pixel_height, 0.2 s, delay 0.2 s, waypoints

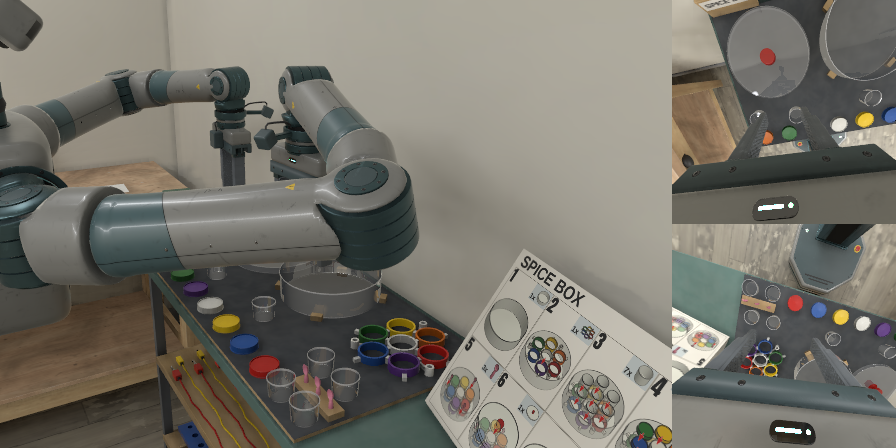R -45 406 961, -1 100 -1, -64 0 77, 102. L -227 460 1379, 0 100 0, 48 0 -88, 62. Base. Camera 646, 1 35 94, 100 -2 0

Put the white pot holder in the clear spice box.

R349285157501490499500 L209223104500504500500 B500500500
